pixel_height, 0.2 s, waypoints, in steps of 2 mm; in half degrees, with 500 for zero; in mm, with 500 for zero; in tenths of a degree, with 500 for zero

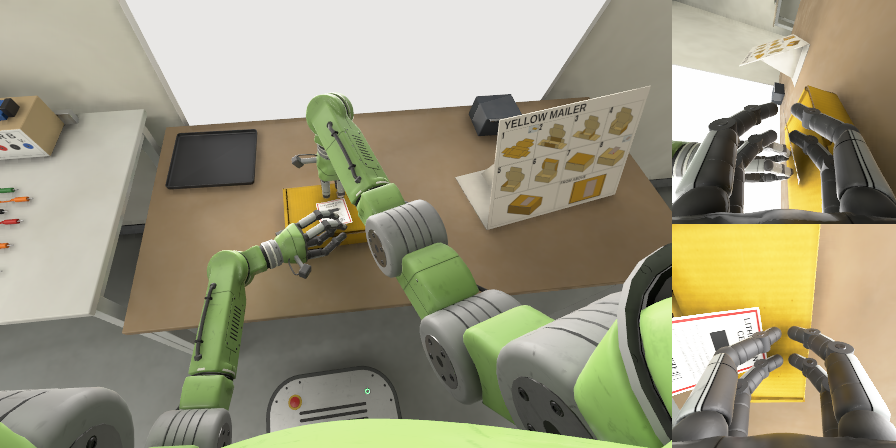R -11 705 508, 0 100 0, -15 0 99, 6, tips 19 -10 146, 18 12 148, -18 13 148, -18 -9 146. L 3 666 372, 86 14 48, -2 97 -26, 13, tips 18 15 147, 18 -15 146, -18 -15 147, -18 14 147. Base. Camera 1537, 0 87 50, 100 0 0

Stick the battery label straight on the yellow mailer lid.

R331187420500499500503t500501500i500503501m500498500r500500500 L336226435500500500497t500497500i500502501m500503500r500500500 B500500500
